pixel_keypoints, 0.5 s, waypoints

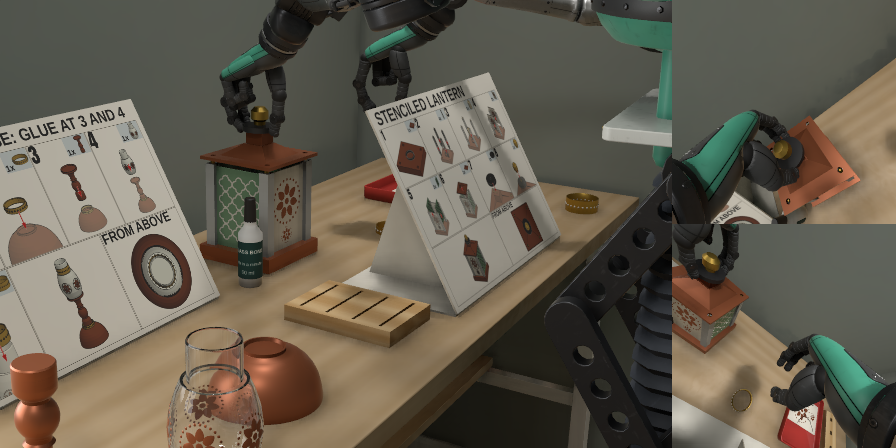R 76 -195 1655, -2 95 30, -89 -16 44, 32, tips 15 23 125, 24 70 126, 7 70 125, -10 40 66, -21 39 59. L -118 -150 1525, 1 94 34, 81 19 -55, 43, tips 15 -16 124, 23 -75 126, 6 -73 124, -10 -43 56, -22 -42 51. Camera 525, 2 -95 -30

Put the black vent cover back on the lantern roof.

R548211500t500501500i500500500m500500500r500501499l500500500 L419237501434359504409352499t501473494i499513498m501514496r500500500l501500501
